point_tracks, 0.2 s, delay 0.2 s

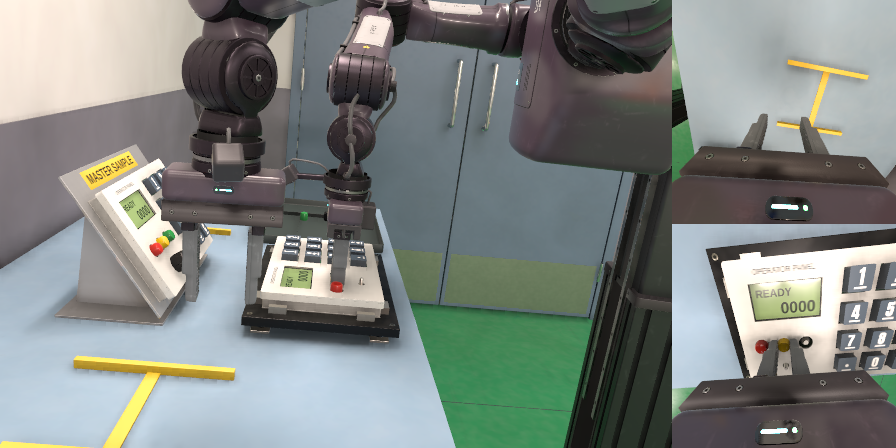R 3 76 866, -9 96 27, -1 -27 96, 16. L -114 64 573, -9 96 27, -99 -6 -12, 46. Base. Camera 378, 9 -96 -27
0: (344.7, 195.9, 0.833)
1: (337.1, 277.4, 0.848)
2: (336.8, 268.8, 0.883)
10: (225.6, 169.3, 0.540)
11: (187.0, 285.8, 0.569)
12: (254.3, 289.0, 0.577)
base: (0.000, 0.000, 0.000)

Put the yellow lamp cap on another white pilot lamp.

0: (344.9, 196.5, 0.833)
1: (337.2, 279.8, 0.841)
2: (336.8, 267.7, 0.890)
10: (225.9, 169.1, 0.540)
11: (187.3, 285.5, 0.569)
12: (254.6, 288.7, 0.577)
